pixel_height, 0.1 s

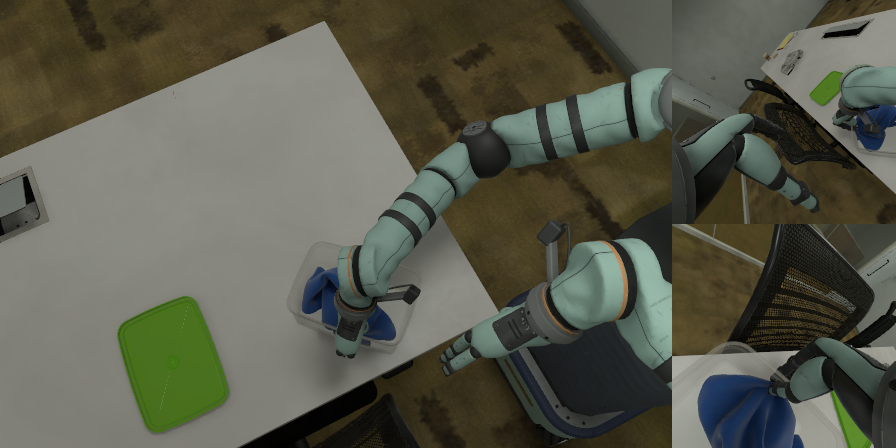R -6 1030 176, 6 99 15, -40 16 -90, 0, tips 12 29 105, 18 41 105, 4 43 106. L 152 741 120, 0 100 0, 90 0 44, 81, tips 13 10 103, 18 -89 104, 3 -89 105. Camera 1121, -3 94 35, 100 4 0

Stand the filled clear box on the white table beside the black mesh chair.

R363314089503500498499t505535482i498479489m500488494 L482343381500500500500
